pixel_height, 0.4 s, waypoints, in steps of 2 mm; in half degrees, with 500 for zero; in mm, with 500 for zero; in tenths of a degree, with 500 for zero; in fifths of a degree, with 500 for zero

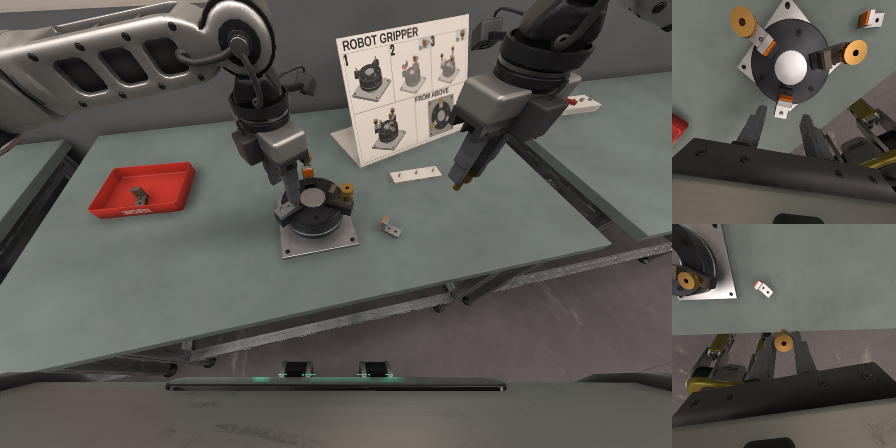R 189 220 248, 0 100 0, 92 0 39, 24. L -90 279 275, 1 100 0, 66 0 -75, 47. Base. Head 0 55. Camera 1292, 0 82 57, 100 0 0

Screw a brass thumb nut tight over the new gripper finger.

R361165535500468500494 L198167531500459500497 B500500500
